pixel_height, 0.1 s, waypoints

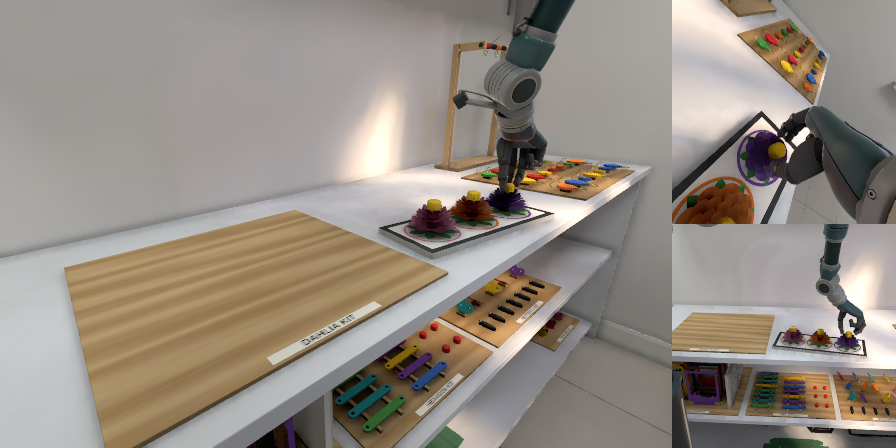R 372 181 739, 0 100 -1, 71 1 70, 38, tips 15 20 124, 24 73 126, 6 73 125, -10 40 66, -22 39 60. Base. Camera 261, -1 35 94, 100 2 0

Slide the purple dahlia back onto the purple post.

R508181080501501500488t500506500i500493500m500495500r500500500l501500501 B500500500
